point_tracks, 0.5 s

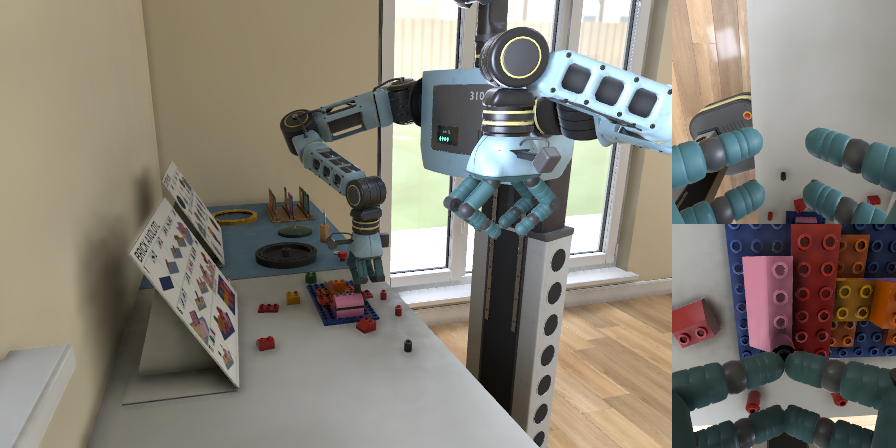R 67 141 1142, 1 95 33, -24 -31 92, 0, tips 19 -8 109, 19 8 110, -19 6 108, -19 -5 108. L 211 19 645, 1 96 26, -97 8 -24, 22, tips 19 19 109, 19 -19 109, -19 -19 109, -19 19 109. Base. Camera 511, -1 -96 -27
0: (364.5, 235.6, 1.103)
1: (365.4, 286.6, 1.133)
2: (362.9, 282.8, 1.151)
3: (0.019, -0.008, 0.109)
4: (0.019, 0.008, 0.110)
5: (-0.019, 0.006, 0.108)
6: (-0.019, -0.005, 0.108)
10: (504.9, 144.2, 0.613)
11: (483.3, 239.0, 0.640)
12: (512.3, 236.2, 0.650)
13: (0.019, 0.019, 0.109)
14: (0.019, -0.019, 0.109)
15: (-0.019, -0.019, 0.109)
16: (-0.019, 0.019, 0.109)
base: (0.000, 0.000, 0.000)

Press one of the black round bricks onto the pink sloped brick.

0: (364.9, 240.6, 1.106)
1: (365.8, 291.3, 1.136)
2: (363.3, 287.5, 1.154)
3: (0.019, -0.001, 0.105)
4: (0.019, -0.004, 0.099)
5: (-0.019, -0.003, 0.101)
6: (-0.019, 0.004, 0.101)
10: (505.2, 144.1, 0.613)
11: (483.5, 239.0, 0.640)
12: (512.7, 236.1, 0.650)
